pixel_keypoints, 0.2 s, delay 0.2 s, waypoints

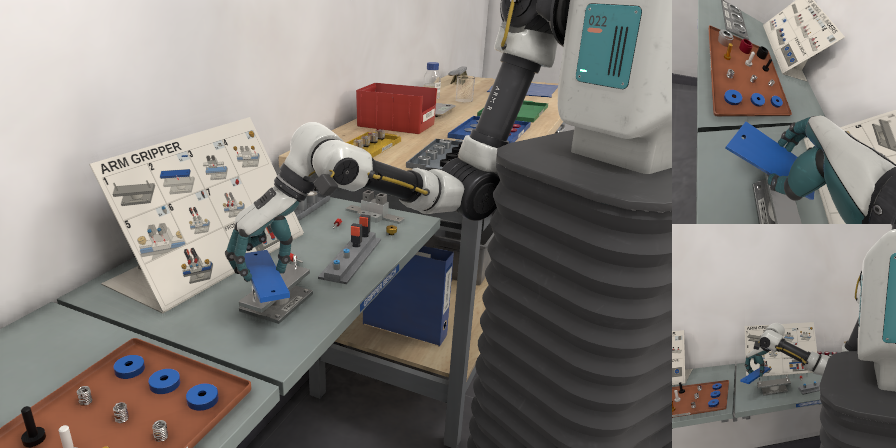R -123 75 984, 1 91 41, -94 14 -30, 42, tips 16 18 124, 24 75 125, 6 75 125, -10 43 56, -22 42 51. Base. Camera 591, -1 -91 -41

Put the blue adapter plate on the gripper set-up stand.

R427461519444556513417559524t502529492i499485497m500486495r500500500l501500501 B500500500
